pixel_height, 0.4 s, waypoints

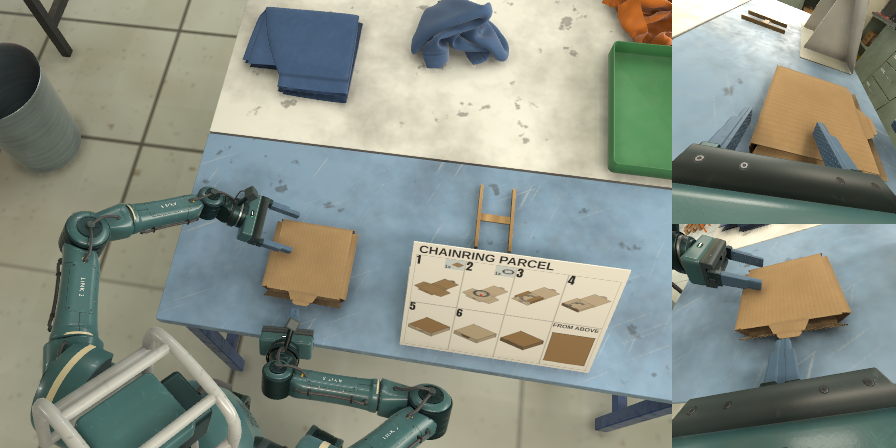R -169 1399 387, 7 59 80, 99 1 -10, 0. L -185 1411 597, 87 46 -17, -16 -7 -99, 86. Base. Camera 1455, -5 92 40, 100 5 0

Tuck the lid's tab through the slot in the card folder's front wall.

R292312052499505500501 L290233041502505501492 B500500500
